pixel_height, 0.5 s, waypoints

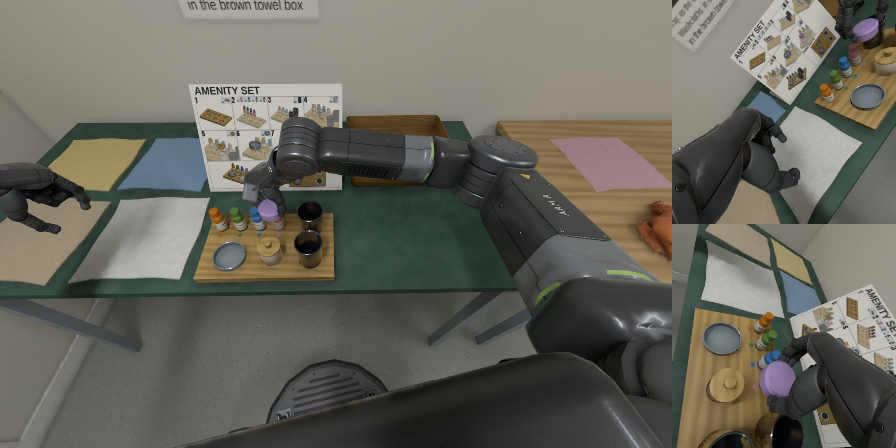R -150 445 385, 0 100 1, -84 0 55, 49, tips 15 14 124, 24 78 126, 6 78 125, -10 43 56, -22 41 51. L -495 371 297, 0 100 0, -38 0 -92, 27, tips 15 -18 124, 16 -76 125, 6 -43 74, -10 -40 66, -21 -39 60. Base. Head -12 52. Camera 595, 0 80 60, 100 -1 0

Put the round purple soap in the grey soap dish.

R222226143500507500486t501518498i499490499m500491498r500499500l500500500 L068214223500500500499t500500500m500500500r500500500l500500500 B500500500
